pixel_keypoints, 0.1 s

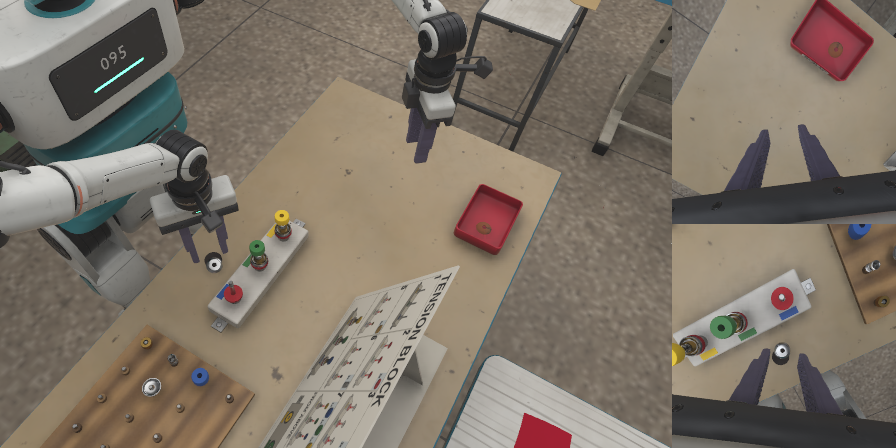R -235 48 986, -4 57 82, -91 31 -26, 43. L 161 -153 1062, -3 56 83, 21 81 -54, 44. Base. Camera 915, 3 -56 -83

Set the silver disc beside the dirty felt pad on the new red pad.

R364491520391539517358553519 L590316500 B500500500
